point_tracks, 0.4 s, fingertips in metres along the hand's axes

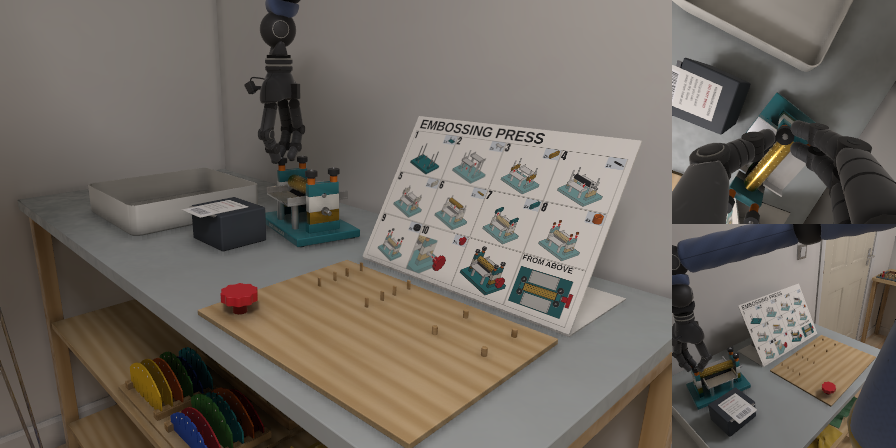R -125 -164 1282, 0 95 30, 45 -26 85, 20, tips 0 -23 177, 15 18 178, -15 20 178. Base. Camera 389, 0 -96 -29
0: (278.8, 97.2, 1.246)
1: (275.4, 152.4, 1.265)
2: (284.7, 149.7, 1.299)
3 thumb: (0.000, -0.023, 0.177)
4 index: (0.015, 0.018, 0.178)
5 middle: (-0.015, 0.020, 0.178)
base: (0.000, 0.000, 0.000)

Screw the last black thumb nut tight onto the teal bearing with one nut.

0: (279.4, 97.1, 1.247)
1: (282.7, 152.6, 1.262)
2: (278.5, 149.4, 1.302)
3 thumb: (0.000, -0.024, 0.177)
4 index: (0.015, 0.021, 0.178)
5 middle: (-0.015, 0.023, 0.178)
